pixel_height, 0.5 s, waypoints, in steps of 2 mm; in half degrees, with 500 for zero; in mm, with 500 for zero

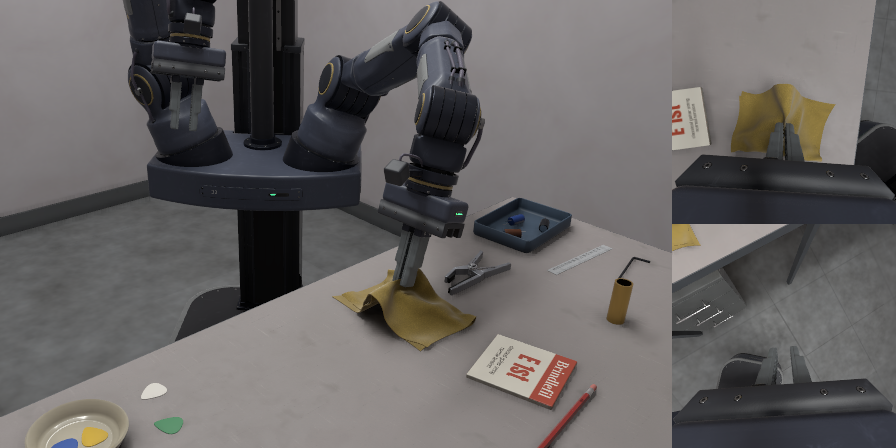R -236 330 1079, -7 95 -32, -95 -16 -28, 18. L 107 463 829, -20 95 -22, -70 1 71, 3. Camera 1278, 1 42 91, 100 -3 0

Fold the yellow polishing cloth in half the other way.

R183122474 L421246438483500484497
